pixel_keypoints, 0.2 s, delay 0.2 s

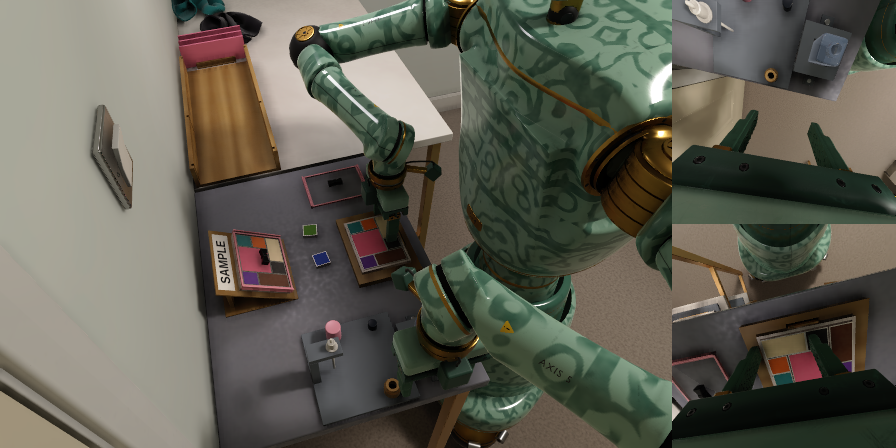R 99 -4 940, 5 65 76, 26 72 -64, 67. L 131 208 625, 5 65 76, 96 -23 14, 70. Base. Camera 746, -5 -65 -76

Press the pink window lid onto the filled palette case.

R528391512523437511535480511 L607666500 B500500500
